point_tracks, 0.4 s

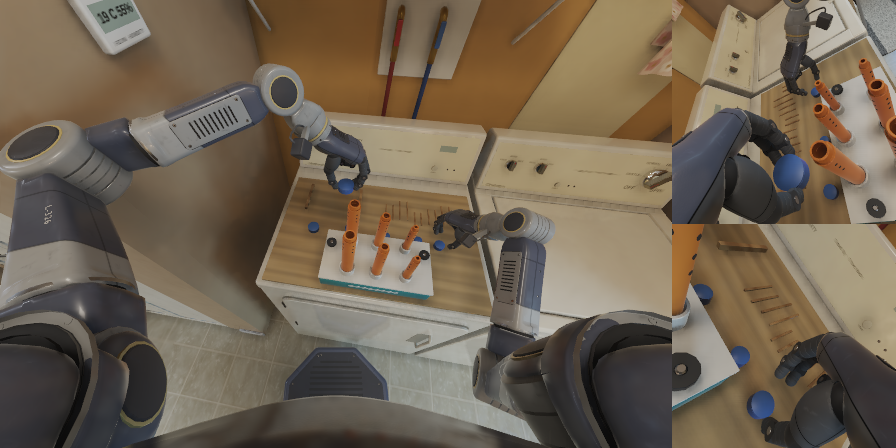R 332 42 683, 0 57 82, -35 -77 54, 42, tips 15 18 124, 23 75 125, 6 75 125, -10 40 66, -21 39 60. L 22 -94 523, 0 56 83, -99 11 -8, 30, tips 15 -25 124, 24 -70 125, 6 -69 125, -10 -42 57, -22 -41 51. Base. Head 0 55. Camera 1565, 0 -57 -82
0: (462.4, 212.7, 0.585)
1: (450.3, 245.1, 0.667)
2: (437.9, 228.9, 0.700)
3: (0.015, 0.018, 0.124)
4: (0.023, 0.075, 0.125)
5: (0.006, 0.075, 0.125)
6: (-0.010, 0.040, 0.066)
7: (-0.021, 0.039, 0.060)
10: (347.0, 137.6, 0.424)
11: (334.0, 183.7, 0.521)
12: (355.0, 181.8, 0.525)
13: (0.015, -0.025, 0.124)
14: (0.024, -0.070, 0.125)
15: (0.006, -0.069, 0.125)
16: (-0.010, -0.042, 0.057)
17: (-0.022, -0.041, 0.051)
base: (0.000, 0.000, 0.000)
head: (0.000, 0.959)

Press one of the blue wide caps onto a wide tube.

0: (462.5, 212.7, 0.585)
1: (450.4, 245.0, 0.667)
2: (438.0, 228.9, 0.700)
3: (0.015, 0.019, 0.124)
6: (-0.010, 0.040, 0.065)
10: (359.4, 150.7, 0.410)
11: (346.9, 193.6, 0.511)
12: (362.2, 195.5, 0.508)
13: (0.017, -0.040, 0.120)
14: (0.022, -0.062, 0.124)
15: (0.006, -0.063, 0.123)
16: (-0.010, -0.043, 0.055)
17: (-0.021, -0.041, 0.051)
head: (-0.002, 0.959)
